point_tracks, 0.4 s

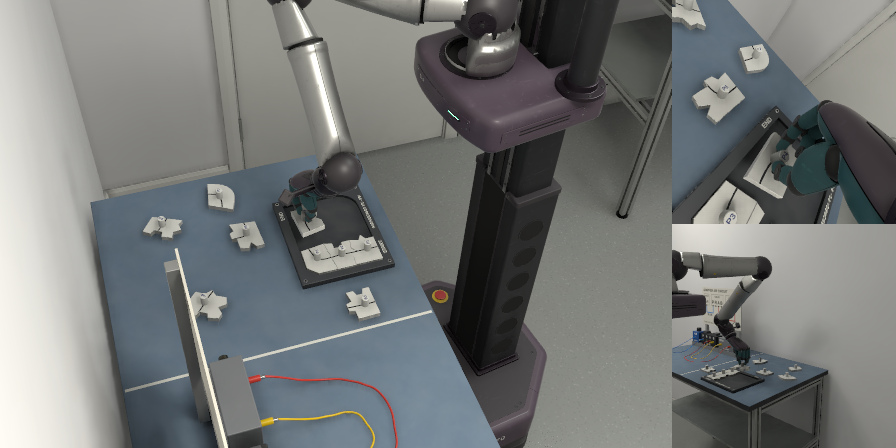R -64 -20 1777, 0 68 73, -52 -63 58, 1, tips 14 37 123, 18 62 123, 6 43 74, -10 40 66, -22 39 60. Camera 1378, 0 -68 -74
0: (302.8, 171.5, 1.689)
1: (306.8, 216.3, 1.771)
2: (301.7, 210.1, 1.783)
3: (0.014, 0.037, 0.123)
4: (0.018, 0.062, 0.123)
5: (0.006, 0.043, 0.074)
6: (-0.010, 0.040, 0.066)
7: (-0.022, 0.039, 0.060)

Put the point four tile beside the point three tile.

0: (302.7, 184.8, 1.703)
1: (306.3, 228.6, 1.785)
2: (302.1, 222.3, 1.797)
3: (0.014, 0.042, 0.122)
4: (0.018, 0.058, 0.122)
5: (0.006, 0.044, 0.074)
7: (-0.021, 0.039, 0.059)
